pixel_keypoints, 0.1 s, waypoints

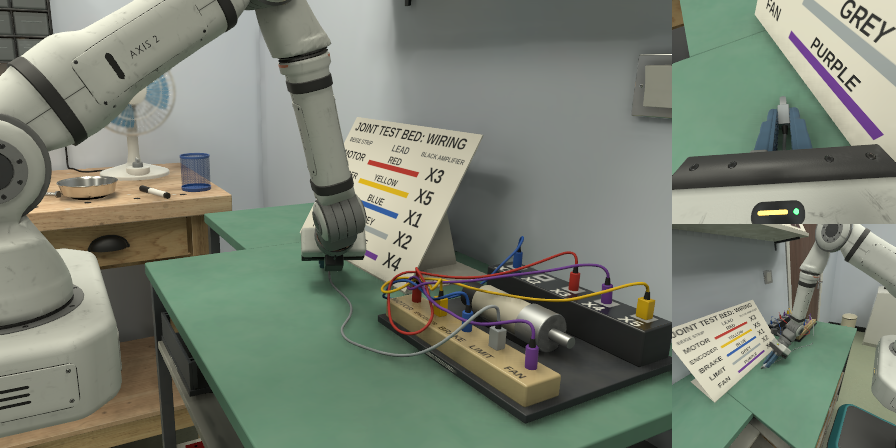R -13 72 1121, -8 38 92, 100 -1 9, 13. Base. Camera 372, 1 -97 -26

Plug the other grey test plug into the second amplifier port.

R497507485487541487498542486 B500500500
